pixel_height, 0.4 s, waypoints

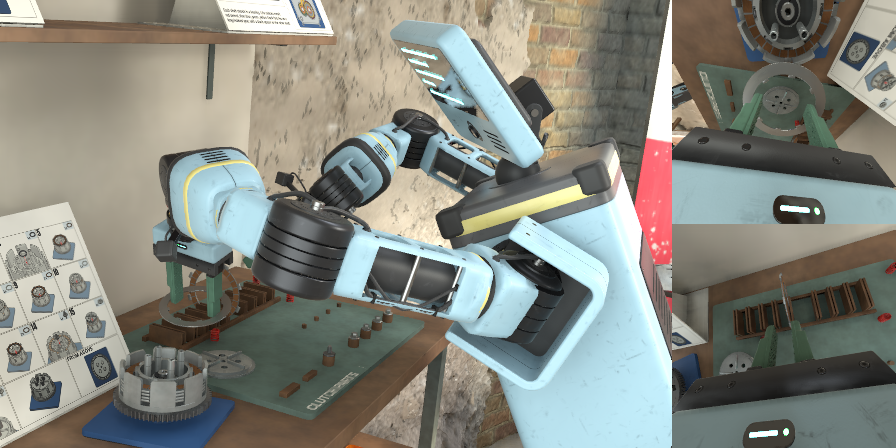R -109 449 1530, -65 71 27, 42 3 91, 21. L -175 441 1252, 5 97 25, -88 -8 46, 58. Base. Camera 602, 2 24 97, 100 -9 0

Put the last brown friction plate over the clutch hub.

R243267129504500498500 L177318148480479501506 B500500500
